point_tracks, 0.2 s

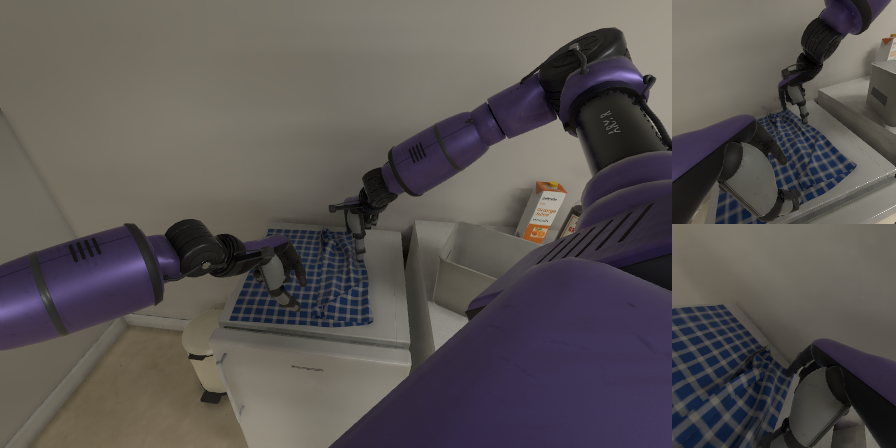R 67 62 1118, -1 82 57, -17 -56 81, 97, tips 26 -2 218, 26 165 220, 11 77 130, -17 70 116, -37 68 104. L -104 183 827, 41 78 48, -11 57 -82, 36, tips 26 -38 217, 27 -125 219, 11 -76 130, -17 -71 116, -37 -69 104. Head -38 34. Camera 727, 1 -82 -57
0: (354.7, 212.4, 1.049)
1: (356.9, 250.0, 1.070)
2: (350.0, 230.7, 1.165)
3: (0.026, -0.002, 0.218)
4: (0.026, 0.165, 0.220)
5: (0.011, 0.077, 0.130)
6: (-0.017, 0.070, 0.116)
7: (-0.037, 0.068, 0.104)
10: (274.6, 258.6, 0.769)
11: (294.6, 298.2, 0.804)
12: (299.0, 282.8, 0.850)
13: (0.026, -0.038, 0.217)
14: (0.027, -0.125, 0.219)
15: (0.011, -0.076, 0.130)
16: (-0.017, -0.071, 0.116)
17: (-0.037, -0.069, 0.104)
head: (-0.661, 0.593)

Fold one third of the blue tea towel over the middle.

0: (354.5, 213.5, 1.052)
1: (356.7, 250.9, 1.073)
2: (349.8, 231.6, 1.167)
5: (0.011, 0.076, 0.130)
7: (-0.036, 0.068, 0.104)
13: (0.026, -0.039, 0.217)
16: (-0.017, -0.071, 0.115)
head: (-0.661, 0.590)
